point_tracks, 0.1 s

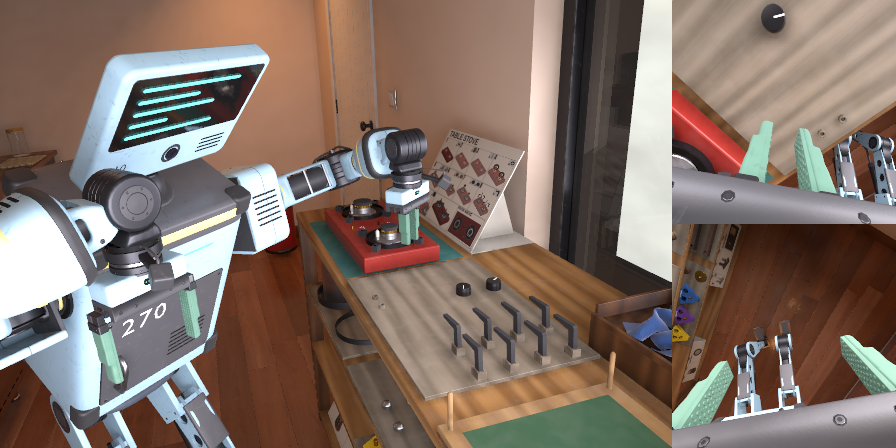R -239 166 696, 8 94 33, -60 31 -74, 110. L 167 28 1192, 9 94 33, -63 31 -72, 24. Base. Camera 1479, -8 -94 -33
0: (136.3, 265.3, 0.656)
1: (193.9, 325.5, 0.744)
2: (109.9, 373.3, 0.648)
10: (406.4, 184.6, 1.152)
11: (403.4, 238.7, 1.176)
12: (413.6, 232.4, 1.207)
base: (0.000, 0.000, 0.000)

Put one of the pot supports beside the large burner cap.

0: (136.1, 265.5, 0.656)
1: (193.8, 325.5, 0.744)
2: (109.7, 373.4, 0.648)
10: (412.3, 190.8, 1.111)
11: (408.9, 246.7, 1.135)
12: (421.2, 240.4, 1.163)
